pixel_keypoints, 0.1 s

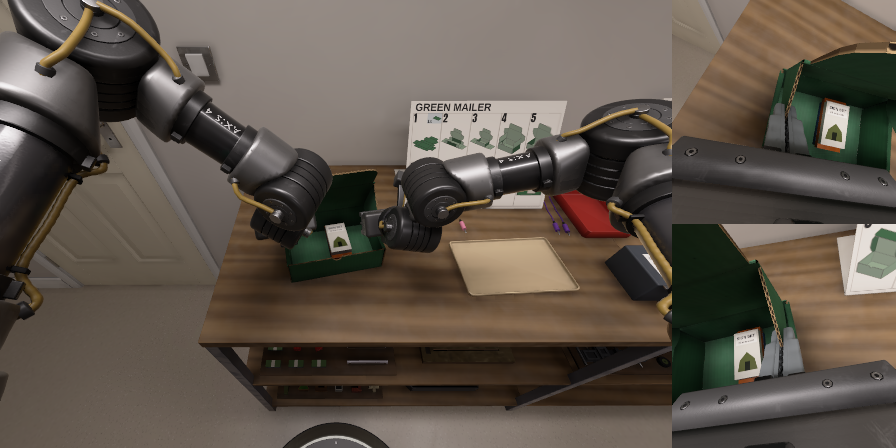R 93 -20 679, -16 -14 98, 98 -14 14, 2. L -109 2 637, -14 5 99, 97 -19 15, 2. Base. Head 0 49. Camera 627, 0 -66 -75

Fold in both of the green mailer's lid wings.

R556507527535489519541487518 L450510522454503517447504518 B500500500
